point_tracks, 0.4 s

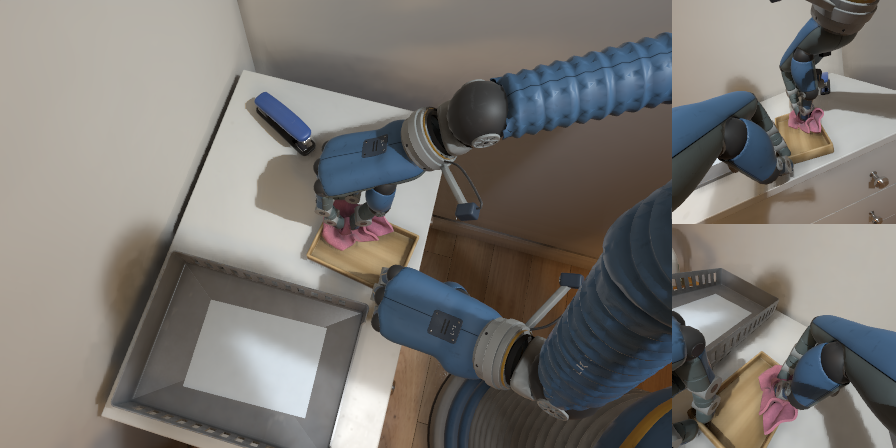R 18 -10 823, -8 47 88, -99 -15 -1, 0, tips 28 62 197, 31 88 198, 11 72 102, -18 69 91. L 109 108 792, -13 1 99, 93 36 11, 0, tips 27 -63 197, 31 -89 201, 11 -72 102, -19 -69 90. Camera 817, 0 -31 -95
0: (353.0, 180.6, 0.717)
1: (350.9, 218.5, 0.823)
2: (339.8, 216.8, 0.823)
3: (0.028, 0.062, 0.197)
4: (0.031, 0.088, 0.198)
5: (0.011, 0.072, 0.102)
6: (-0.018, 0.069, 0.091)
10: (420.1, 296.6, 0.673)
11: (403.8, 288.2, 0.793)
12: (393.2, 284.2, 0.791)
13: (0.027, -0.063, 0.197)
14: (0.031, -0.089, 0.201)
15: (0.011, -0.072, 0.102)
16: (-0.019, -0.069, 0.090)

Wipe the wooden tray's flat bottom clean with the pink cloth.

0: (347.7, 188.2, 0.702)
1: (346.6, 224.0, 0.810)
2: (335.4, 222.2, 0.810)
3: (0.028, 0.072, 0.194)
4: (0.032, 0.081, 0.196)
6: (-0.018, 0.069, 0.090)
10: (420.4, 298.3, 0.673)
11: (404.2, 289.6, 0.793)
12: (393.5, 285.6, 0.791)
13: (0.027, -0.071, 0.195)
14: (0.032, -0.079, 0.197)
15: (0.011, -0.072, 0.101)
